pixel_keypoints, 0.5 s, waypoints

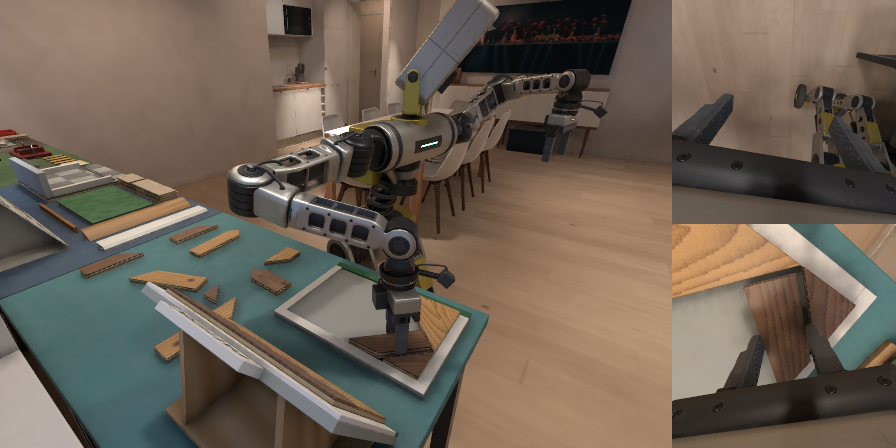R 115 218 669, 3 93 36, 14 36 -92, 49. L 671 -215 1067, 1 90 44, -75 29 -59, 110. Base. Camera 531, -1 -90 -44

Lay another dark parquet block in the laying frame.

R563591492555656489566689496 L726334500 B500500500
